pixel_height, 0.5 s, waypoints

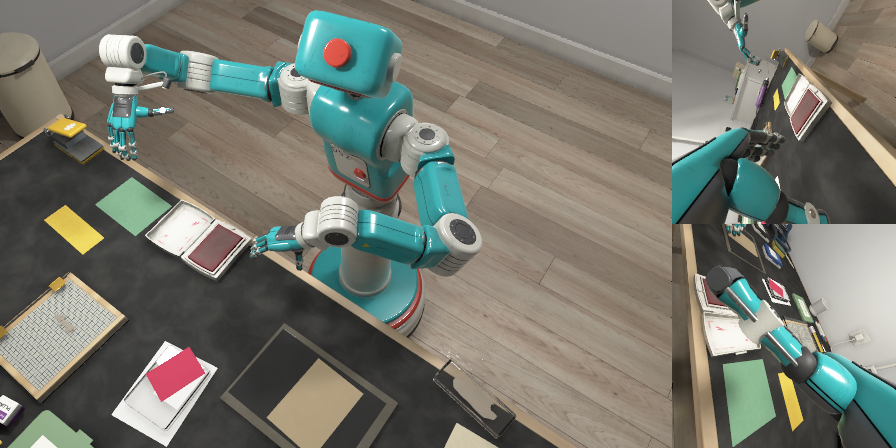R -376 736 727, 1 100 -1, -11 -1 -99, 58, tips 80 1 21, 14 69 82, 2 70 83, -8 71 80, -19 69 67. L -99 781 496, -23 96 -15, 92 16 -36, 63, tips 10 8 81, 14 -69 82, 3 -70 83, -8 -70 81, -18 -68 67. Camera 872, 0 81 59, 100 0 0

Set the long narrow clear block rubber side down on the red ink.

R138141136500500500501t501499500i500501500m500501500r500500500l501500500 L376311091500432489500t500500500m500500499r500500500l500500500
